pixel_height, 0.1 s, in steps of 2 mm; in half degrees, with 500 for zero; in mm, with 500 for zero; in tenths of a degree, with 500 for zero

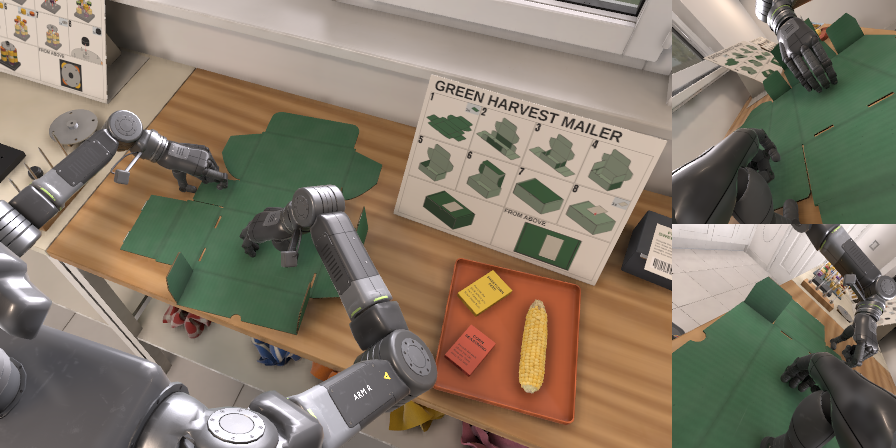R -158 951 574, -1 100 1, -95 -1 31, 71, tips 14 2 124, 21 88 125, 4 88 125, -12 90 122, -27 92 108. L -311 963 751, 23 97 -2, -97 23 9, 32, tips 16 -14 107, 16 -79 108, 6 -43 74, -10 -40 66, -21 -39 59. Base. Camera 1728, -2 83 56, 100 3 0

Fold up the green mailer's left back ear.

R272259382499500499497t501504501i499500499m500501501r500500500l500500500 L210191382499501495498t501499499m500500500r500500500l500500500 B500500500
